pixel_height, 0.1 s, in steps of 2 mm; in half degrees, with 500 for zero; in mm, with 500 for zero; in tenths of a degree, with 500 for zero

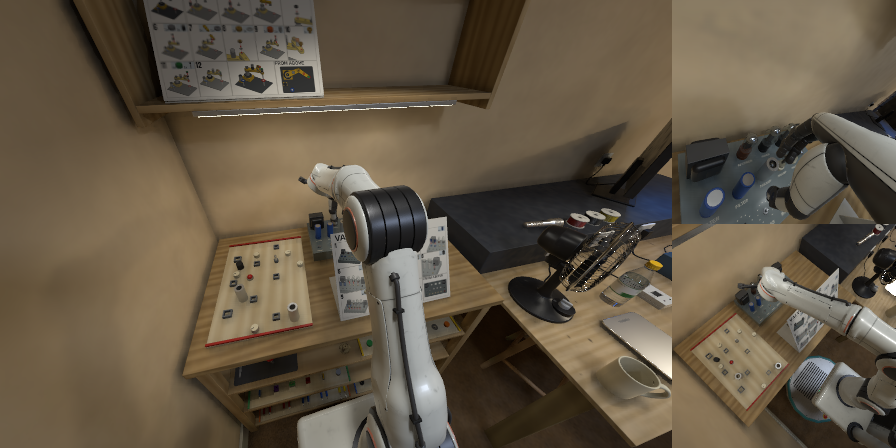R 23 558 781, -2 99 10, 62 -7 78, 52, tips 22 30 177, 34 103 178, 9 103 178, -14 57 94, -31 56 84. Base. Camera 1545, 0 61 79, 100 0 0

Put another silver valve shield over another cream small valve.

R335220495501498499501t500499500i500500500m500500500r500500500l500500500 B500500500
